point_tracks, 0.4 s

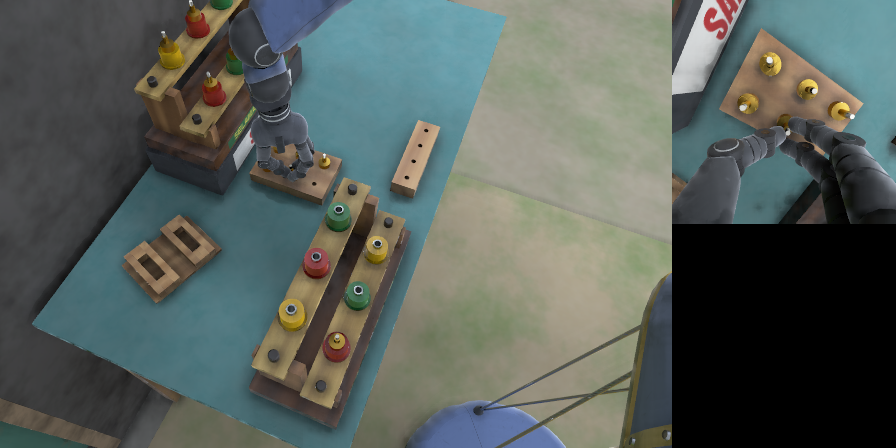R -103 -120 1087, 6 50 87, 99 -13 0, 0, tips 0 -9 177, 15 15 178, -15 5 176. Base. Camera 944, 2 -50 -86
0: (279.5, 133.1, 0.983)
1: (283.6, 169.3, 1.087)
2: (292.6, 168.1, 1.087)
3: (0.000, -0.009, 0.177)
4: (0.015, 0.015, 0.178)
5: (-0.015, 0.005, 0.176)
base: (0.000, 0.000, 0.000)

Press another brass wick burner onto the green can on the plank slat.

0: (279.5, 131.2, 0.978)
1: (283.7, 167.6, 1.082)
2: (292.7, 166.5, 1.082)
3: (0.000, 0.004, 0.171)
4: (0.015, 0.001, 0.174)
5: (-0.015, 0.001, 0.174)
